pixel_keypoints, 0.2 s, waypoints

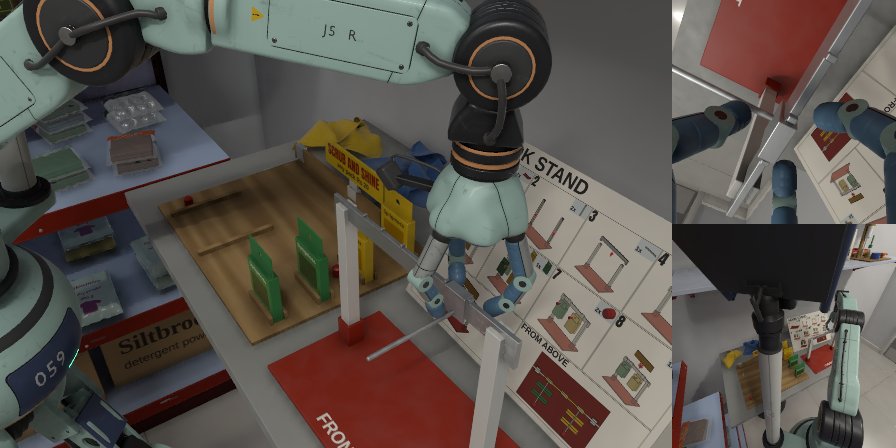R 131 72 619, 0 82 57, 86 -29 42, 46, tips 0 -31 146, 27 16 146, -27 16 146. Base. Camera 672, -4 -82 -58

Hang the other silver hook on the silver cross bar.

R641431487t500499500i500500500m500500500
